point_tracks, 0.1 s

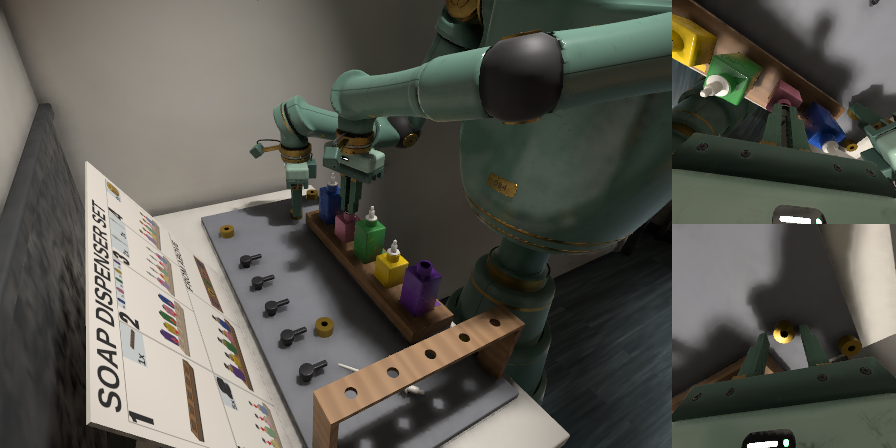R -93 -43 892, -4 84 55, -15 -54 82, 44. L 28 -37 753, -4 84 54, -75 -38 54, 8. Base. Camera 493, 4 -84 -54
0: (294.6, 157.5, 0.827)
1: (296.4, 211.8, 0.866)
2: (294.6, 198.2, 0.918)
10: (352.9, 147.0, 0.688)
11: (343.4, 201.7, 0.760)
12: (354.4, 206.8, 0.745)
base: (0.000, 0.000, 0.000)

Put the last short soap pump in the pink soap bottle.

0: (294.6, 162.3, 0.833)
1: (296.3, 216.1, 0.872)
2: (294.6, 202.3, 0.925)
10: (353.2, 147.4, 0.688)
11: (345.1, 202.8, 0.758)
12: (353.1, 206.5, 0.747)
